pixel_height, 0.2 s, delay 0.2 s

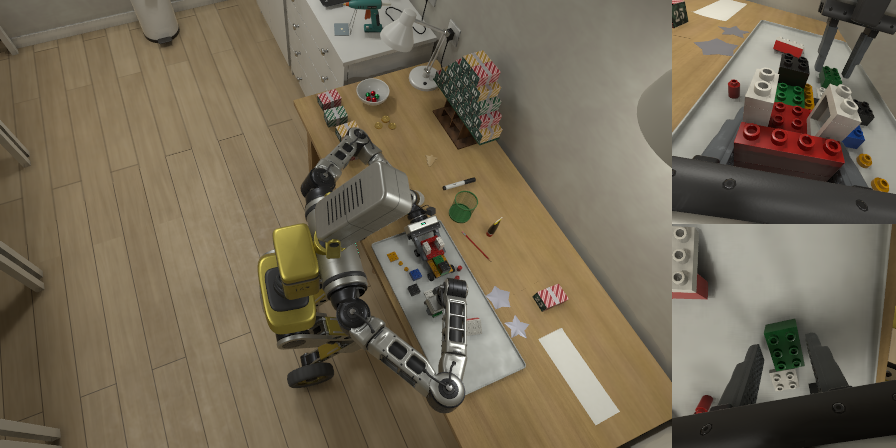R 359 1420 473, -3 100 7, -92 0 -40, 44. L 366 1414 668, 37 31 -88, -92 0 -39, 64. Base. Camera 1454, 2 88 48, 100 -2 0

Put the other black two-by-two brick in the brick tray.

R441284093497501499500 L432252041500500500490
